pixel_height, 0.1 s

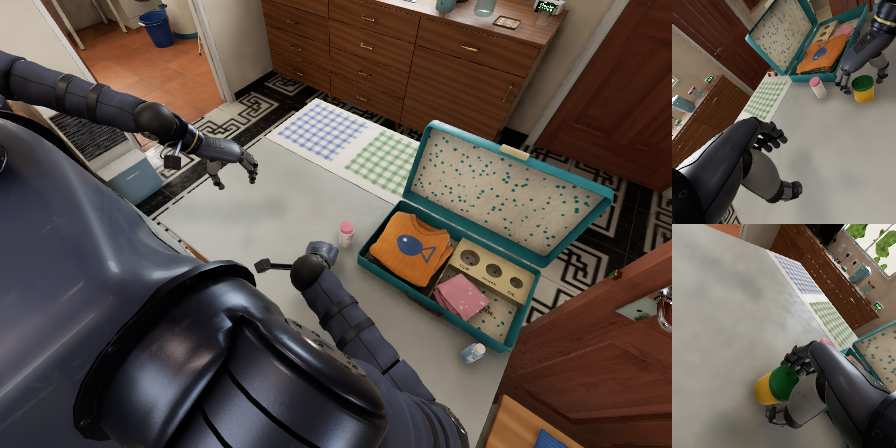R -56 708 354, 0 100 0, 12 0 99, 62, tips 15 9 124, 21 85 125, 4 85 125, -13 86 122, -27 87 109. L -259 562 531, 0 100 0, -95 0 -33, 61, tips 15 -9 125, 21 -85 125, 4 -86 126, -12 -85 122, -27 -88 109. Base. Camera 765, -1 82 58, 100 1 0

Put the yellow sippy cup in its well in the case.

R315269054500500500493t500506500i500496500m500499500r500497500l500498500 L235181203500500500501t500500500i500500500m500500500r500500500l500501500 B500500500
